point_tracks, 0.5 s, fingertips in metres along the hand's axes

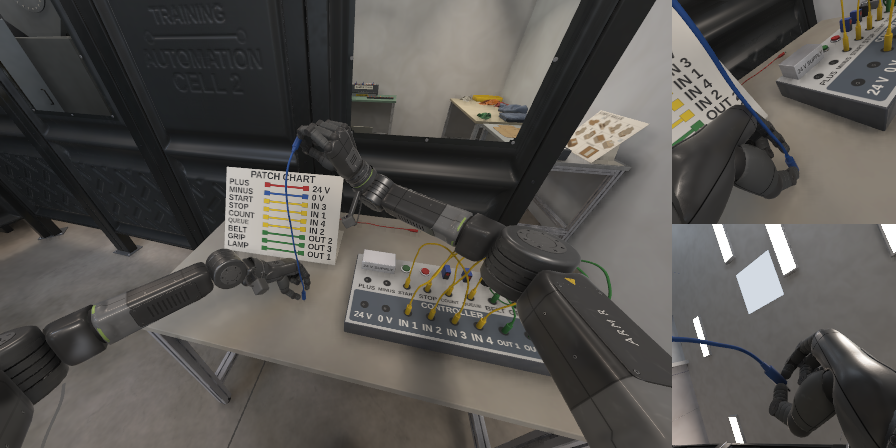R -76 -179 450, -88 -48 9, 3 -24 -97, 2, tips 19 33 107, 18 55 109, 6 45 63, -10 43 56, -22 42 51. L -96 188 630, 34 78 53, -64 60 -48, 10, tips 15 -29 124, 15 -64 126, 6 -44 74, -10 -40 66, -21 -39 60. Base. Head 0 34. Camera 1386, 0 -79 -61
0: (349.8, 160.8, 0.439)
1: (297.9, 137.2, 0.461)
2: (296.4, 130.5, 0.439)
3 thumb: (0.019, 0.033, 0.107)
4 index: (0.018, 0.055, 0.109)
5 middle: (0.006, 0.045, 0.063)
6 ring: (-0.010, 0.043, 0.056)
7 little: (-0.022, 0.042, 0.051)
10: (281.0, 260.2, 0.567)
11: (297.0, 293.7, 0.623)
12: (304.6, 285.8, 0.637)
13 thumb: (0.015, -0.029, 0.124)
14 index: (0.015, -0.064, 0.126)
15 middle: (0.006, -0.044, 0.074)
16 ring: (-0.010, -0.040, 0.066)
17 little: (-0.021, -0.039, 0.060)
base: (0.000, 0.000, 0.000)
head: (-0.001, 0.601)

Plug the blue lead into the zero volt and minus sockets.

0: (349.8, 160.8, 0.439)
1: (297.9, 137.0, 0.460)
2: (296.5, 130.8, 0.440)
3 thumb: (0.019, 0.050, 0.097)
4 index: (0.022, 0.039, 0.097)
6 ring: (-0.010, 0.043, 0.057)
7 little: (-0.021, 0.041, 0.052)
10: (283.6, 259.5, 0.565)
11: (297.7, 293.1, 0.623)
12: (305.4, 285.3, 0.638)
14 index: (0.015, -0.065, 0.125)
15 middle: (0.006, -0.044, 0.073)
16 ring: (-0.010, -0.040, 0.067)
head: (-0.003, 0.601)
